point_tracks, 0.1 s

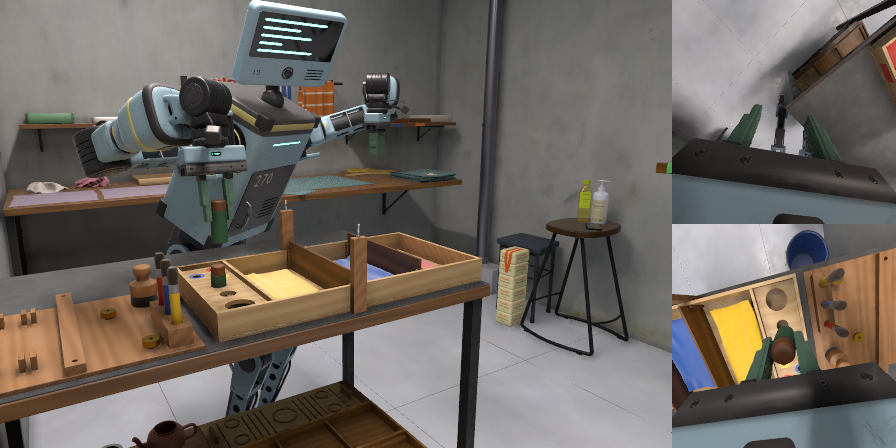R -213 -18 917, 9 99 6, -86 11 -49, 29. L 131 -229 1606, 0 98 21, -41 20 -89, 60. Base. Camera 377, -1 -98 -21
0: (210.4, 147.0, 0.910)
1: (230.6, 211.8, 0.929)
2: (204.3, 214.5, 0.905)
10: (376.7, 112.3, 1.580)
11: (371.8, 151.8, 1.570)
12: (380.4, 150.0, 1.641)
base: (0.000, 0.000, 0.000)

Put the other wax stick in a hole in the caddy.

0: (217.3, 170.3, 0.927)
1: (236.3, 233.5, 0.946)
2: (212.5, 236.7, 0.924)
10: (376.6, 112.3, 1.580)
11: (371.8, 151.8, 1.570)
12: (380.4, 150.0, 1.641)
